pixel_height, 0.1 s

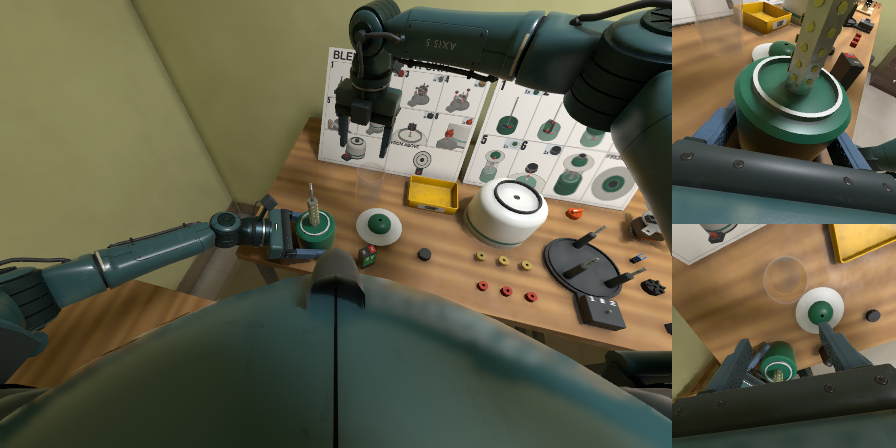R 58 350 450, 0 100 0, 91 0 -41, 79. L -44 526 334, 91 38 17, 18 0 -98, 90. Base. Head 0 55. Camera 550, 0 82 57, 100 0 0

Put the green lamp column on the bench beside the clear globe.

R353137235500500500496 L317235024500500500490
